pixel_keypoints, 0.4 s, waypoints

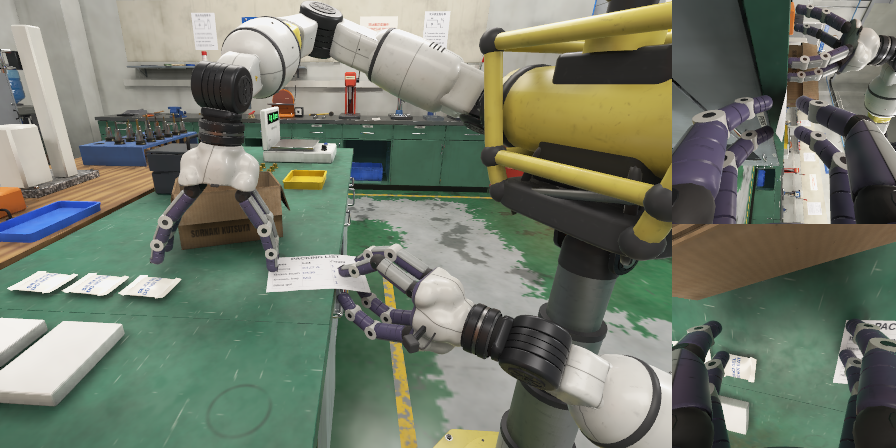R -253 62 769, -14 93 35, 98 9 15, 202, tips 29 -117 235, 29 117 235, -29 116 235, -29 -116 235. L 43 118 741, -78 -23 58, 1 -93 -36, 38, tips 29 32 235, 29 -32 235, -29 -31 234, -29 31 235. Camera 376, 1 -93 -36

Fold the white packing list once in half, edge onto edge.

R384462500329535500434548501t500500500i500500500m500500500r500500500 L570612499520570504519594495t500489498i500513498m500512498r500487498
